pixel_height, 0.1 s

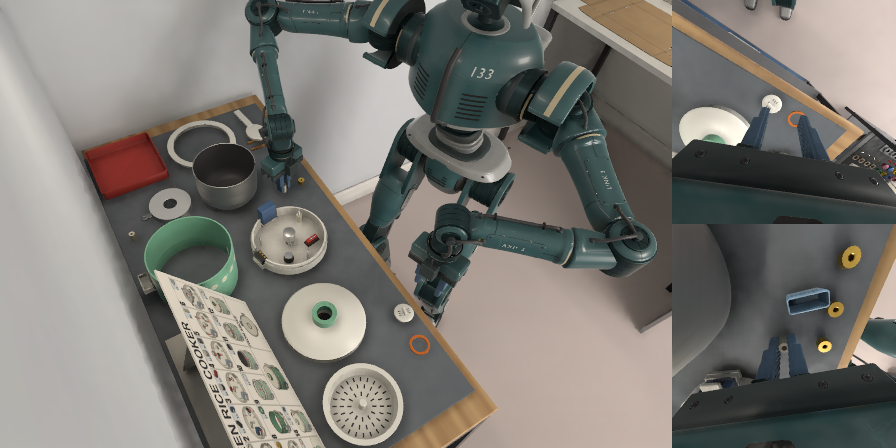R -96 1017 905, 0 100 0, 65 0 76, 12. L 243 903 537, 0 100 0, 76 0 -65, 40. Base. Camera 1046, 4 79 61, 100 -5 0

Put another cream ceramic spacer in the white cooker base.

R283181045500500500488 L428282143500500500500 B500500500
